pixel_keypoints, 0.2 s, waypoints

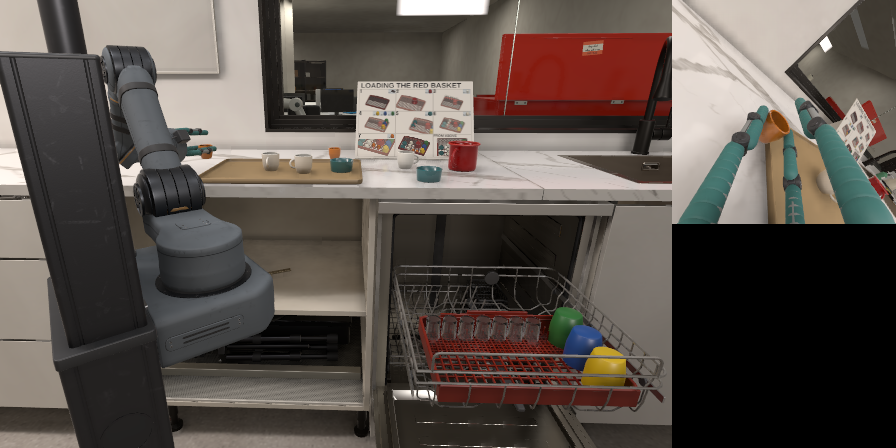R -414 -254 1264, 34 -24 91, 3 -96 -27, 48. Base. Camera 958, 0 -94 -33

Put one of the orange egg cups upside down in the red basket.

R343376497370380493369366501 B500500500
